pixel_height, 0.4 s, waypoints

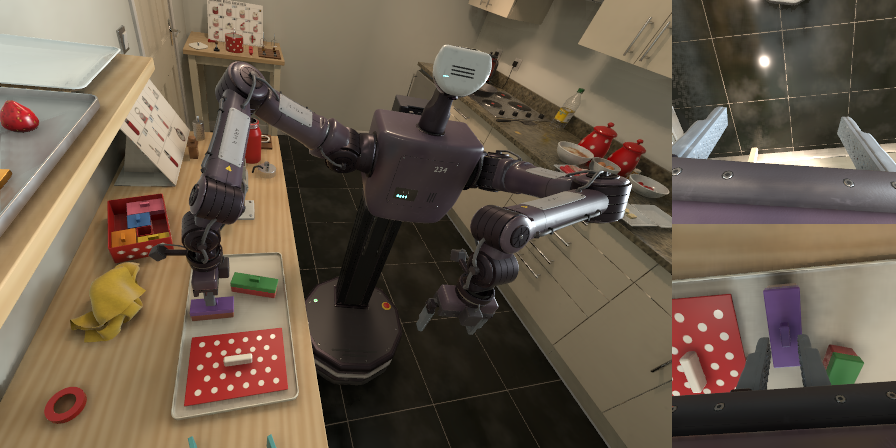R -184 654 438, 0 100 0, -22 0 98, 26. L 356 595 376, 0 100 0, 100 0 2, 110. Base. Camera 739, 11 66 75, 99 -17 0

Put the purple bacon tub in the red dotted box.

R210300059500500500500 L445325144500500500500 B500500500
